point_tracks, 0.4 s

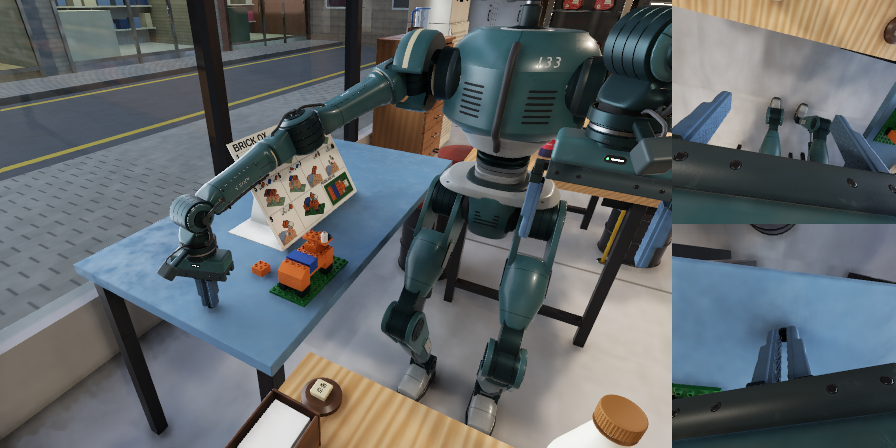R -268 161 828, 0 87 50, -98 -9 15, 8. L 288 18 456, 0 86 50, -86 -26 44, 110. Base. Camera 575, 0 -86 -50
0: (199.4, 252.0, 0.767)
1: (215.3, 299.5, 0.825)
2: (202.8, 297.9, 0.830)
10: (618.6, 138.9, 0.396)
11: (521.3, 224.0, 0.485)
12: (648.0, 254.9, 0.427)
base: (0.000, 0.000, 0.000)

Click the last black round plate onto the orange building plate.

0: (200.1, 228.3, 0.748)
1: (214.5, 278.4, 0.807)
2: (205.5, 277.2, 0.810)
